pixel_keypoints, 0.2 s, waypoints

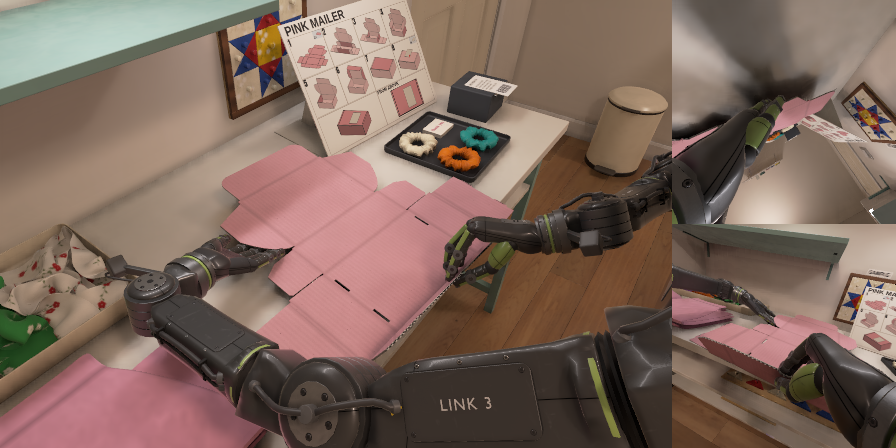R 185 81 758, -57 75 33, -76 -64 13, 0, tips 15 38 124, 19 51 125, 4 51 125, -13 50 122, -28 49 109. L -144 -26 776, 39 -86 33, -22 -43 -88, 30, tips 56 -104 74, 27 -144 97, 4 -153 102, -18 -145 97, -39 -120 88. Base. Camera 596, 0 -77 -64

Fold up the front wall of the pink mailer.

R670489500622582500612569500t499500500i500499500m500499500r500499500 L374575500404465503415484497t500500500i500500500m500500500r500501501l499497496 B500500500
